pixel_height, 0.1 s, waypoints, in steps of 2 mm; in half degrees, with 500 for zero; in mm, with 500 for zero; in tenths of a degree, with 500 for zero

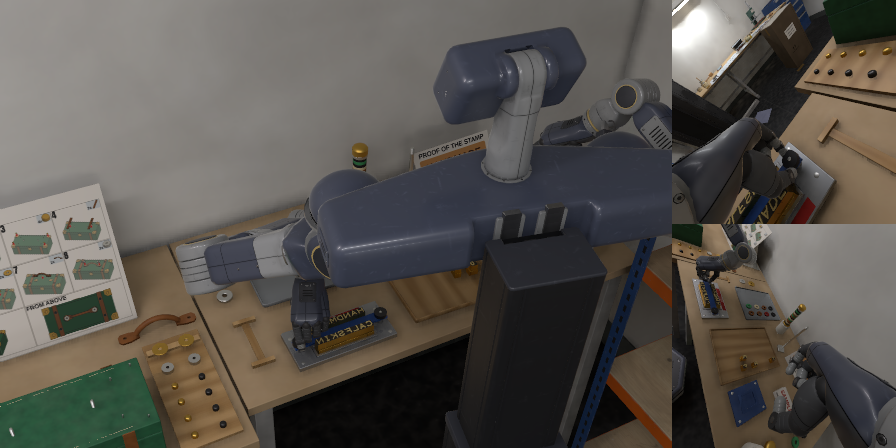R 443 1042 1340, 0 100 0, -90 0 43, 20, tips 17 22 106, 17 71 107, 6 44 75, -10 40 66, -22 39 60. L -63 1306 1125, 0 100 -5, -2 5 100, 8, tips 17 -32 124, 15 -65 125, 7 -44 63, -10 -43 56, -22 -42 51. Base. Camera 2147, 0 66 75, 100 0 0

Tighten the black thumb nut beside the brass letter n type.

R551172553500500500499t500501500m500500500r500500501l500500501 L301339421498503500492t500501500i500499500m500500500r500500500l500500500 B500500500
